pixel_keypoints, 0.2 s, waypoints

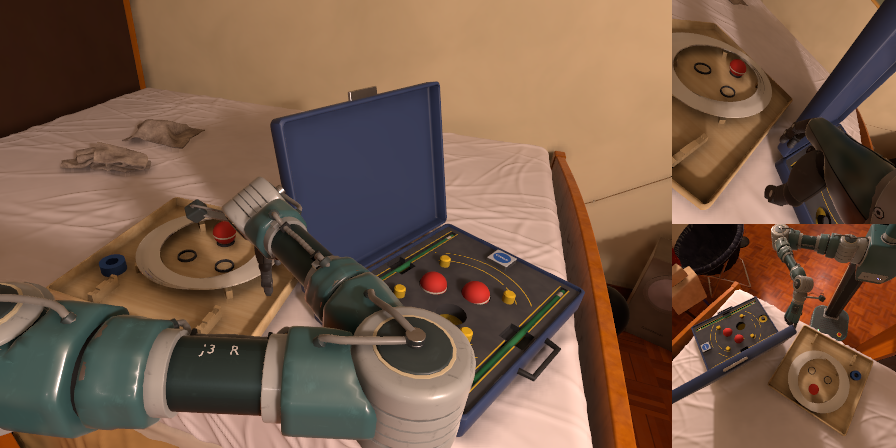R -108 88 786, -3 84 55, 19 -53 83, 66, tips 15 6 124, 24 87 126, 6 87 125, -10 40 66, -21 39 60. Base. Camera 648, 4 -85 -53

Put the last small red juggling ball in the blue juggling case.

R411474544408579539424535542t500500500i500500500m500500500r500500499l500500500
